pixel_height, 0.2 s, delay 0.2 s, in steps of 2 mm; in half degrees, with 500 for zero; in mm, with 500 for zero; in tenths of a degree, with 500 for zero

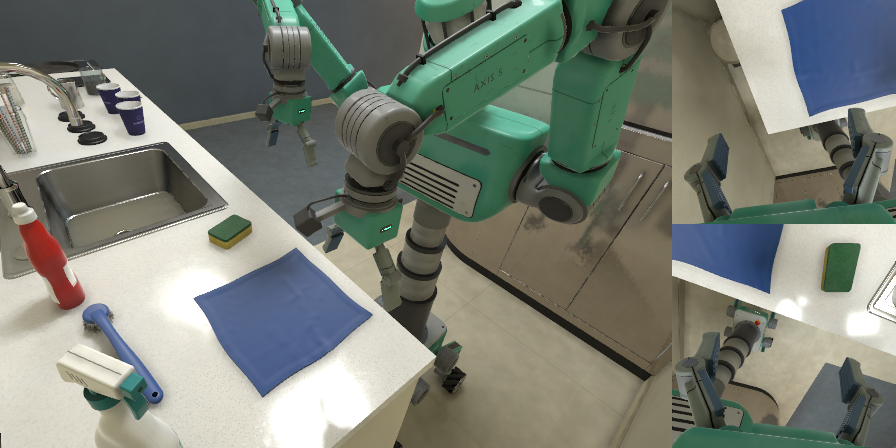R -79 345 719, 0 100 0, -73 0 68, 116. L 55 357 363, 0 100 0, -60 0 80, 116. Base. Camera 1485, 4 59 81, 100 -6 0

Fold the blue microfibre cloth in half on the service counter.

R265185552500448500442 L322295547500552500443 B500500500
